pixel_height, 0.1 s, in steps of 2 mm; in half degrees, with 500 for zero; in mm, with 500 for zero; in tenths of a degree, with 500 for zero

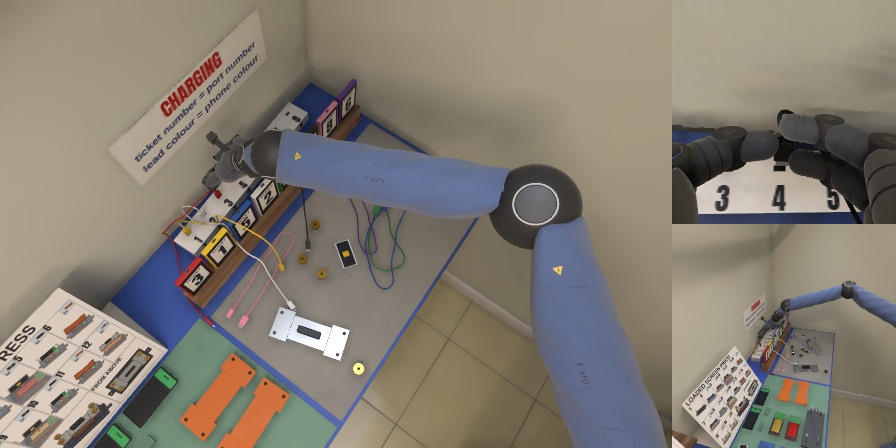R -273 962 525, -49 79 38, 59 -3 81, 4, tips 0 -16 159, 15 6 161, -15 15 161. Base. Camera 1880, 1 94 35, 100 -1 0

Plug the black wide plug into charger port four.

R222165448502500502496t500506497i500494496m500494497 B500500500
